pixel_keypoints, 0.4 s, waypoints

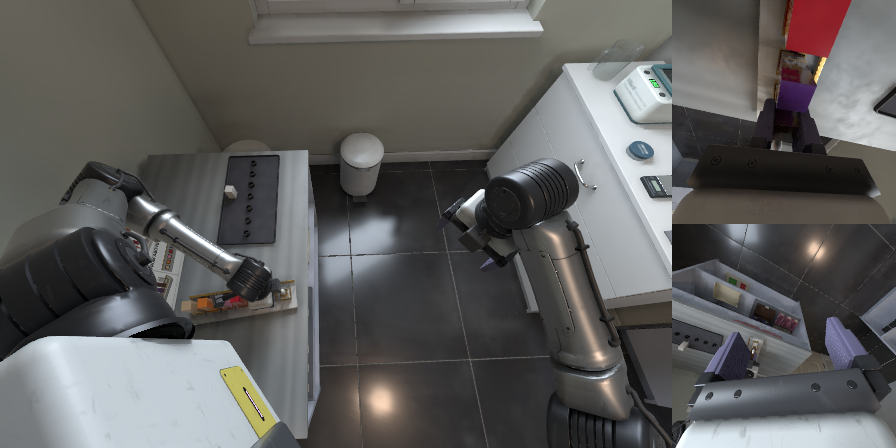R 241 31 505, 0 40 92, 65 70 -30, 94. L -188 192 762, 0 40 92, -16 -90 39, 24. Base. Camera 857, 0 -40 -92

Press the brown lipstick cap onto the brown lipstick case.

R666481501 L420589497431592495432612500 B501500499
